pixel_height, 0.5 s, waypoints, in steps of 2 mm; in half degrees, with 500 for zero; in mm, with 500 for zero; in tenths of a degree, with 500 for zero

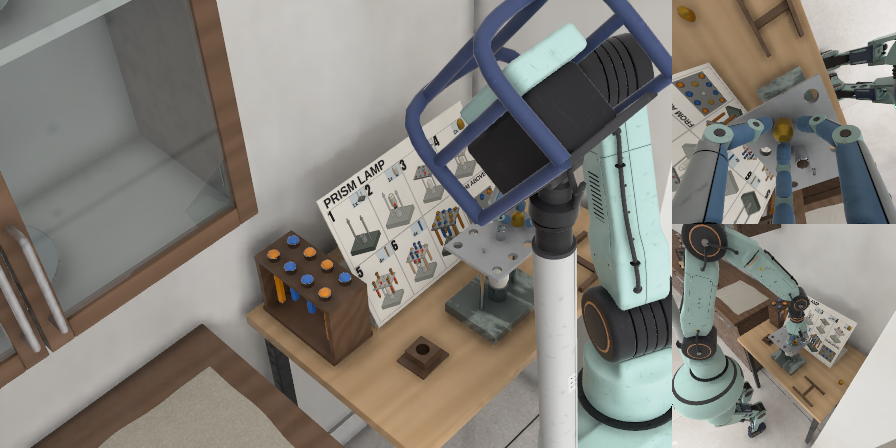R 246 1247 1280, 0 100 0, -28 0 -96, 32, tips 0 -24 147, 21 12 147, -21 12 147. Base. Camera 2231, -6 70 72, 100 9 0

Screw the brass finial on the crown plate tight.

R518215489500482500499t500500500i500500500m500500500
